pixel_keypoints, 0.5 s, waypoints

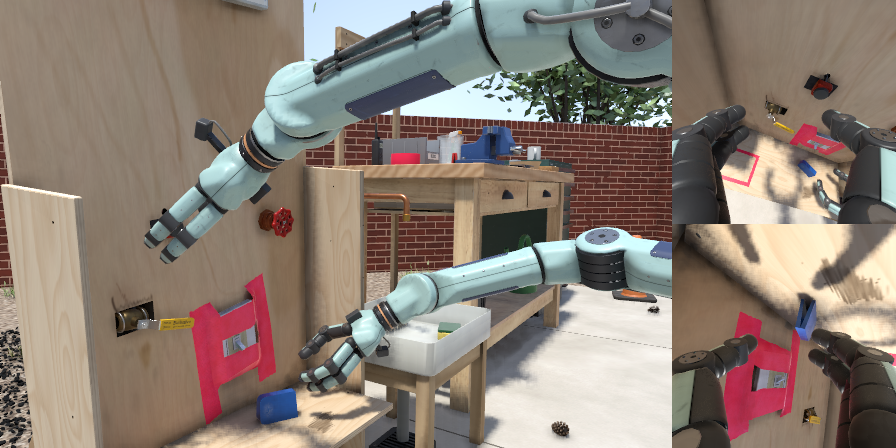R -55 299 1074, -83 55 6, 15 34 -93, 70, tips 0 -47 177, 15 46 178, -15 46 178. L -223 0 760, -67 51 54, 30 -48 83, 100, tips 0 62 177, 15 -60 178, -15 -60 178. Camera 477, 1 -100 -7

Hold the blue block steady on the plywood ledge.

R496702473447736460450762487t500521497i500482498m500482498 L396433499373472502327531497i500500500m500500500
